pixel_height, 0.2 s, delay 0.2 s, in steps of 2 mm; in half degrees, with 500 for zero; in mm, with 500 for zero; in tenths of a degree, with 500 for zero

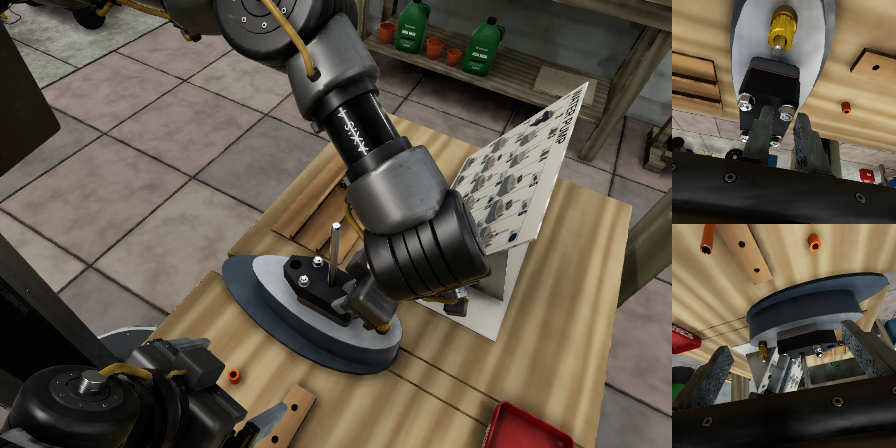R -87 476 160, 35 81 47, -80 0 60, 110. L 42 522 293, -41 88 24, -50 0 -87, 22. Base. Camera 1468, 4 77 63, 100 -5 0

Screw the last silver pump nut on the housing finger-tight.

R235379496 L346297474500462500500 B500500500
